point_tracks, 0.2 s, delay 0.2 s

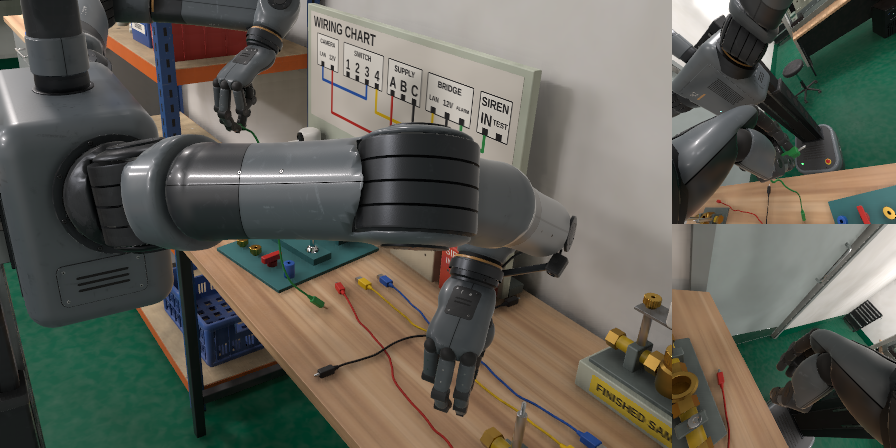R 154 207 849, -2 89 45, -48 39 -79, 26, tips 17 25 124, 25 68 125, 6 68 125, -13 40 67. L -178 -184 1243, -1 89 45, 61 -35 71, 6, tips 17 -36 123, 25 -58 125, 6 -59 124, -14 -43 56. Base. Camera 747, 2 -89 -45
0: (470.1, 309.8, 0.795)
1: (465.9, 380.7, 0.867)
2: (453.2, 402.4, 0.831)
3: (0.017, 0.025, 0.124)
4: (0.025, 0.068, 0.125)
5: (0.006, 0.068, 0.125)
6: (-0.013, 0.040, 0.067)
10: (232.2, 54.1, 1.189)
11: (241.1, 119.1, 1.252)
12: (231.0, 122.7, 1.234)
13: (0.017, -0.036, 0.123)
14: (0.025, -0.058, 0.125)
15: (0.006, -0.059, 0.124)
16: (-0.014, -0.043, 0.056)
base: (0.000, 0.000, 0.000)

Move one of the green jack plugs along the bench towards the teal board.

0: (470.2, 309.9, 0.795)
1: (466.0, 380.9, 0.867)
2: (453.4, 402.4, 0.831)
4: (0.026, 0.067, 0.124)
6: (-0.013, 0.041, 0.067)
10: (214.2, 75.8, 1.278)
11: (222.6, 136.0, 1.339)
12: (214.3, 138.4, 1.326)
13: (0.020, -0.059, 0.113)
14: (0.024, -0.044, 0.119)
15: (0.006, -0.047, 0.119)
16: (-0.013, -0.043, 0.056)
